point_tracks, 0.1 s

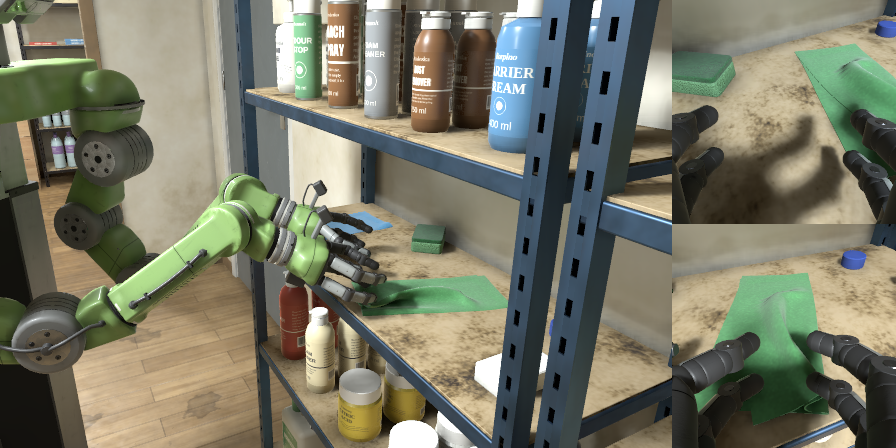R 58 95 923, 90 35 27, 15 34 -93, 34, tips 18 -25 146, 18 25 147, -18 26 147, -18 -25 146. L 50 46 1068, 91 41 8, -9 37 -92, 100, tips 18 58 147, 18 -58 147, -18 -58 147, -18 58 147. Camera 452, 0 -94 -34
0: (305.0, 255.2, 0.891)
1: (366.2, 272.2, 0.948)
2: (372.8, 286.1, 0.898)
3: (0.018, -0.025, 0.146)
4: (0.018, 0.025, 0.147)
5: (-0.018, 0.026, 0.147)
6: (-0.018, -0.025, 0.146)
10: (304.4, 221.8, 1.059)
11: (358.9, 259.7, 1.012)
12: (361.6, 234.6, 1.123)
13: (0.018, 0.058, 0.147)
14: (0.018, -0.058, 0.147)
15: (-0.018, -0.058, 0.147)
16: (-0.018, 0.058, 0.147)

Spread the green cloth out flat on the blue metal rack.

0: (305.7, 256.2, 0.893)
1: (366.7, 273.5, 0.951)
2: (373.3, 287.2, 0.900)
3: (0.018, -0.026, 0.147)
4: (0.018, 0.025, 0.146)
5: (-0.018, 0.025, 0.147)
6: (-0.018, -0.026, 0.147)
10: (305.4, 223.6, 1.057)
11: (360.0, 261.8, 1.010)
12: (362.6, 236.3, 1.122)
